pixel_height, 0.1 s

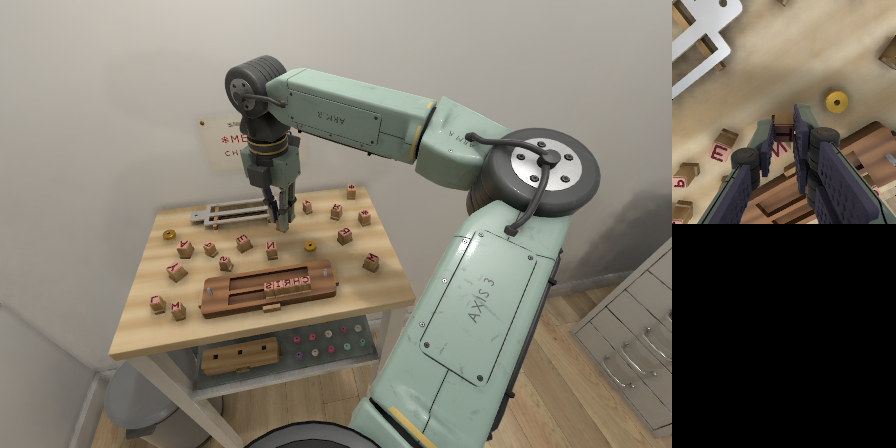R -110 395 447, 0 100 1, 92 0 -40, 15. Base. Camera 475, 0 68 73, 100 0 0

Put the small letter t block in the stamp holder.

R278218081500483500497 B500500500
